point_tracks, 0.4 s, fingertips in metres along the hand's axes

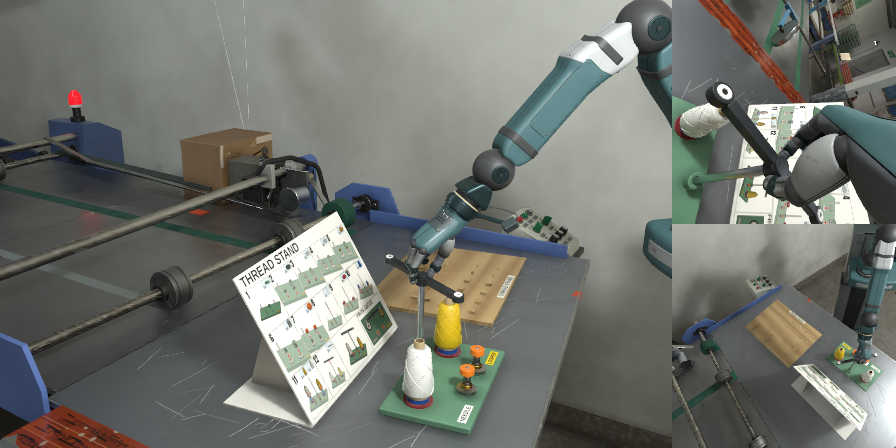R 163 98 1345, -16 80 57, -85 18 -50, 9, tips 15 30 124, 15 66 125, 7 44 69. Base. Camera 757, -2 -95 -32
0: (437.0, 223.7, 1.277)
1: (427.5, 273.2, 1.353)
2: (415.2, 276.6, 1.338)
3 thumb: (0.015, 0.030, 0.124)
4 index: (0.015, 0.066, 0.125)
5 middle: (0.007, 0.044, 0.069)
base: (0.000, 0.000, 0.000)

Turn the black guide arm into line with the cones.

0: (431.0, 219.8, 1.285)
1: (426.1, 273.3, 1.351)
2: (417.0, 275.3, 1.343)
3 thumb: (0.016, 0.034, 0.123)
4 index: (0.015, 0.063, 0.124)
5 middle: (0.007, 0.043, 0.069)
